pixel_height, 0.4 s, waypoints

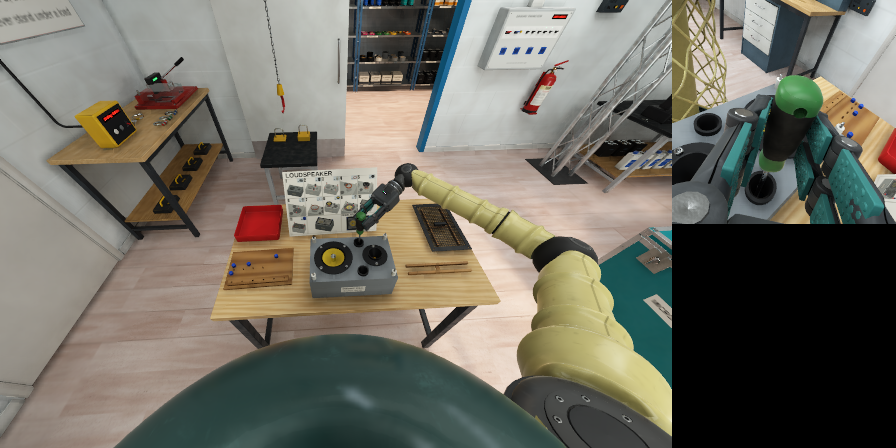R 97 585 542, -70 41 -59, -64 1 77, 32. Base. Head -5 48. Camera 840, 0 74 67, 100 0 0

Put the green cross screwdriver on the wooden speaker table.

R374207331512510483490 E500500
